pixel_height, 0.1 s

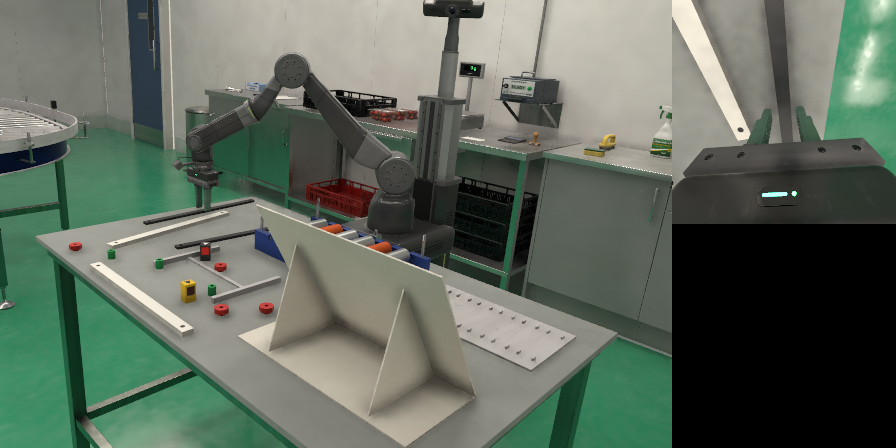R -404 546 1787, 0 100 0, -74 0 67, 35. Base. Camera 569, 2 31 95, 100 -6 0

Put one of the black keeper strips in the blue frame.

R202207013500500500500 B500500500
